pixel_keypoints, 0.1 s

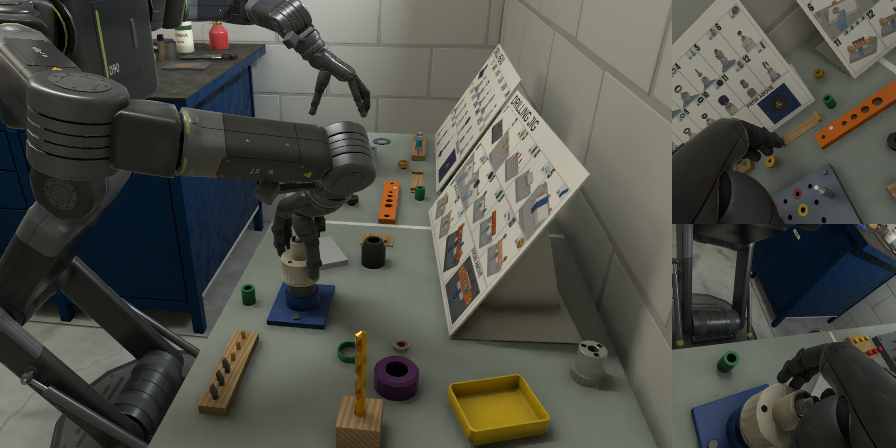R -56 54 863, 1 89 47, -54 -39 75, 67, tips 15 6 124, 24 88 125, 6 88 125, -10 41 66, -21 39 60. L 5 -258 1286, 1 89 46, -99 -5 12, 96, tips 15 12 123, 21 -106 124, 4 -106 125, -13 -107 122, -28 -104 102. Base. Camera 1334, -1 -89 -46

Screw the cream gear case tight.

R460444500475568504452535496t500504500i499496500m500496500r500500500l500500500 L501250500
